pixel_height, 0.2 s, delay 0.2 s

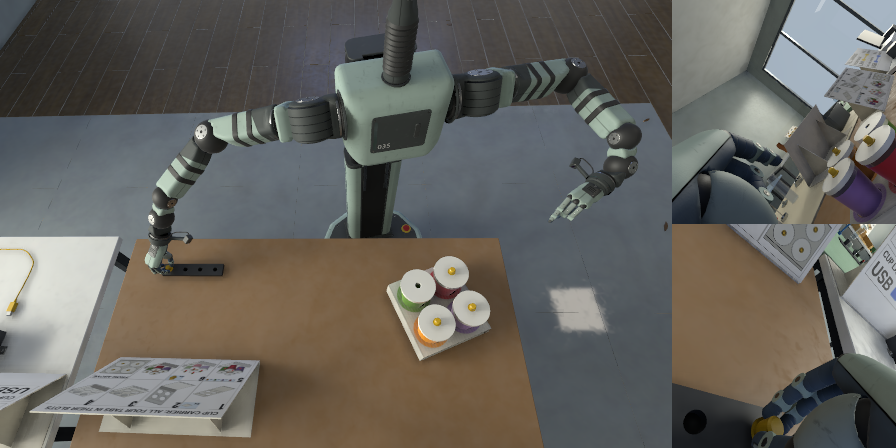R -604 1076 447, 1 100 -1, -56 0 -83, 8, tips 13 27 104, 18 49 105, 3 48 105, -11 43 102. L 531 849 473, -50 78 -38, 62 62 48, 61, tips 13 11 103, 13 -89 104, 6 -36 62, -8 -34 56. Base. Camera 1106, -4 87 48, 100 5 0

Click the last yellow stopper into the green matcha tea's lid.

R164264050500500500492t501512496i499492497m500497499r500500500 L554216257500500500499t501499500m500500500r500500500 B500500500
